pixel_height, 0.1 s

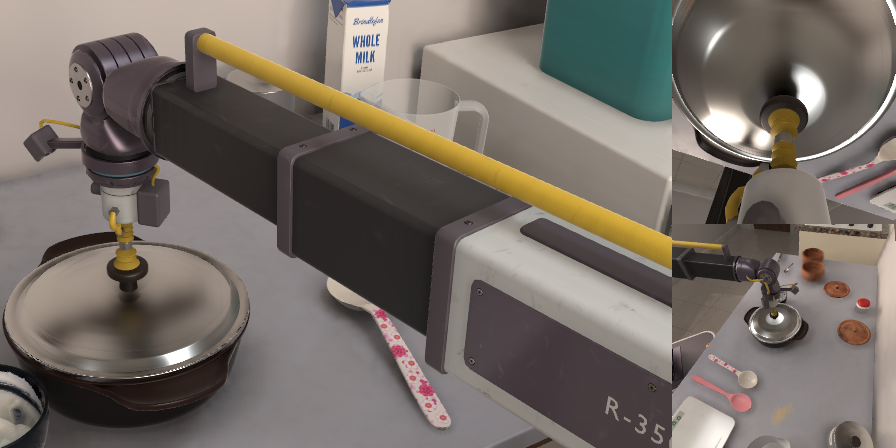R -173 550 853, 0 100 0, 20 0 98, 0. Camera 675, 3 50 86, 100 -5 0

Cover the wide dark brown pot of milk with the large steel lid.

R126264122500500500540
